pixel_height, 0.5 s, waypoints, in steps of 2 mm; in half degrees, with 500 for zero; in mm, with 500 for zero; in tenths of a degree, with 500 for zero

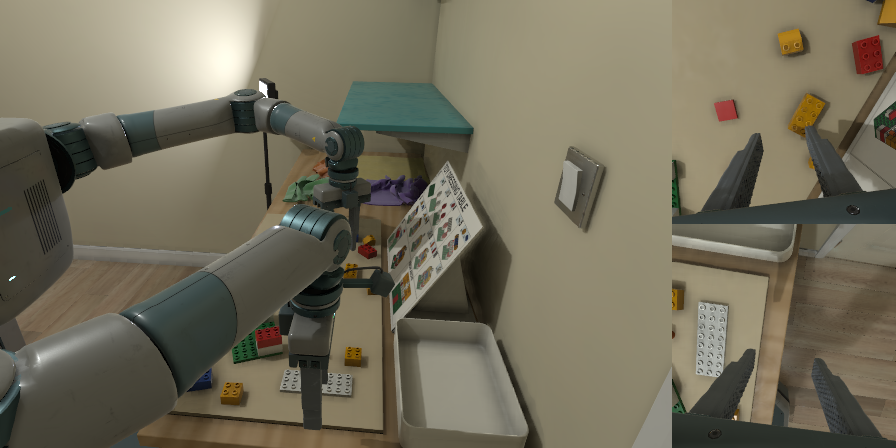R -21 486 430, 0 100 0, -9 0 -100, 68. L 19 496 891, -1 100 -1, 87 1 49, 52. Base. Camera 1384, 1 44 90, 100 -2 0

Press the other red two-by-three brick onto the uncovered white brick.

R315396449 L367235425501488500500 B500500500
